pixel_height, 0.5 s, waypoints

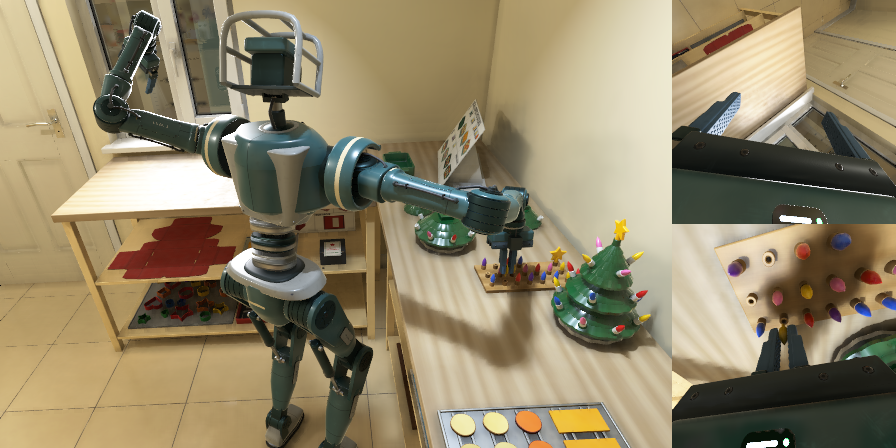R 446 768 1013, 0 99 -17, 100 1 4, 11. L -663 297 1490, -51 77 39, -66 -64 40, 110. Base. Camera 835, -2 51 86, 100 5 0

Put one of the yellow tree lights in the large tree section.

R485224119536497539497 L136076538 B500500500
